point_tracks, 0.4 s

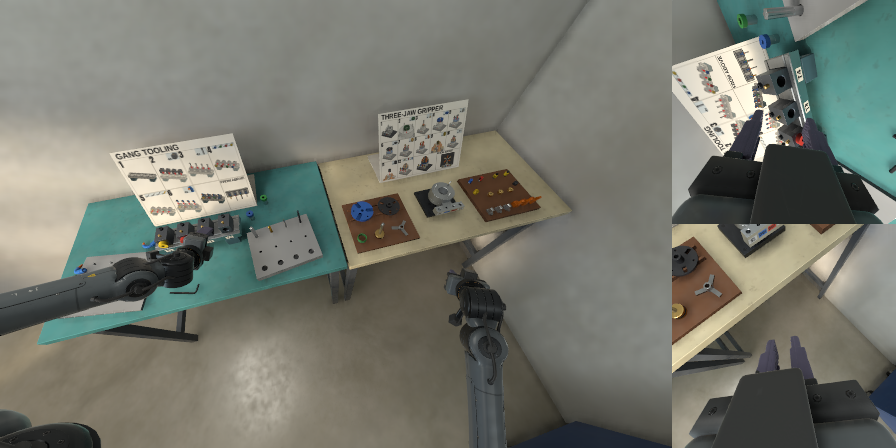R 380 164 704, 26 -8 96, 95 20 -24, 20. L -430 51 739, -20 -30 93, -30 93 23, 58. Base. Head 15 60. Camera 1674, 0 -51 -86
0: (467.4, 289.1, 0.589)
1: (448.9, 273.6, 0.709)
2: (462.7, 276.8, 0.700)
10: (189.9, 253.7, 0.627)
11: (202.8, 248.9, 0.748)
12: (206.7, 227.5, 0.730)
base: (0.000, 0.000, 0.000)
head: (0.260, 1.039)

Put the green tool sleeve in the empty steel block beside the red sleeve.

0: (467.4, 289.1, 0.589)
1: (448.9, 273.6, 0.709)
2: (462.8, 276.9, 0.700)
10: (203.3, 239.1, 0.638)
11: (219.9, 239.3, 0.763)
12: (213.4, 217.4, 0.743)
